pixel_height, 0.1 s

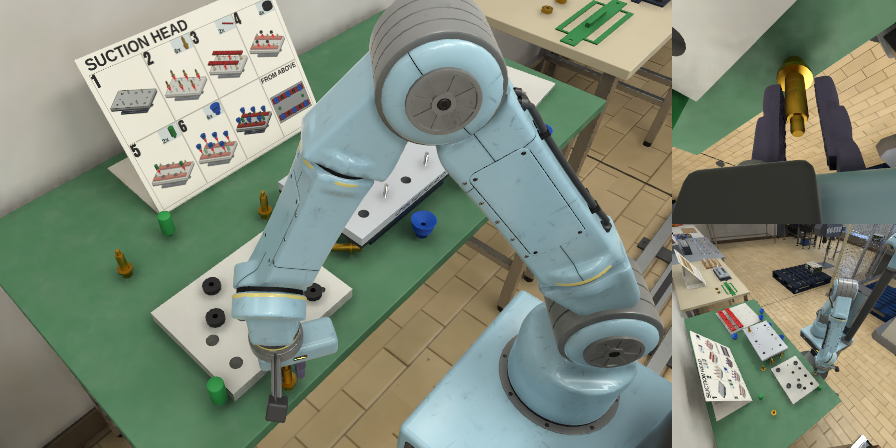R -77 728 388, 0 100 0, 96 0 29, 21. Base. Camera 769, 0 73 68, 100 0 0

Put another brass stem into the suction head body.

R280373040500500500481
